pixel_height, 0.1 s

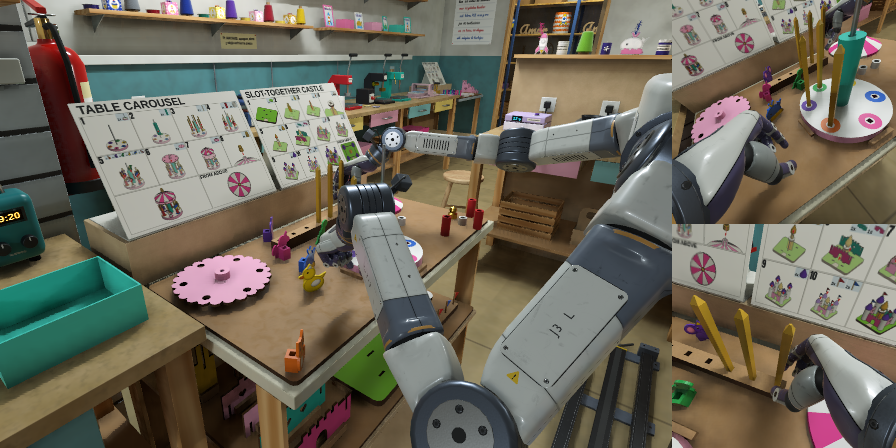R 18 387 1113, -29 88 -37, -78 0 62, 15, tips 15 25 124, 15 68 125, 6 44 74, -10 41 67, -21 39 60. L 40 383 690, 28 93 25, 66 0 -75, 11, tips 15 -28 125, 15 -65 126, 6 -43 74, -10 -40 66, -22 -39 59. Base. Camera 471, 0 39 92, 100 0 0

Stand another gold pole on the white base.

R341196085500500500497t500504500i500496500m500501500r500500500l500500499 L355266088500500500499t500500500i500500500m500500500r500500500l500500500 B500500500
